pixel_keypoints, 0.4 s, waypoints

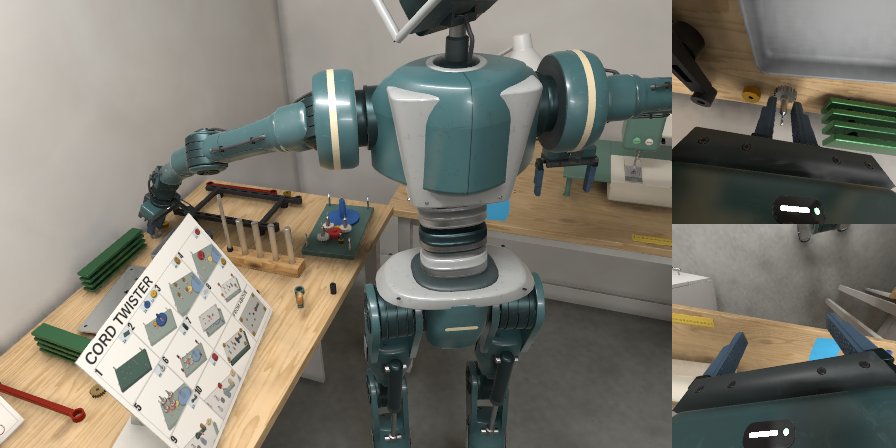R 558 -88 1369, 7 83 55, -100 8 2, 110. L -516 10 1579, -38 62 69, -47 51 -72, 22. Base. Camera 869, -7 -83 -55

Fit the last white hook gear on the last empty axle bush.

R731380500 L326463500315508502323499498 B500500500
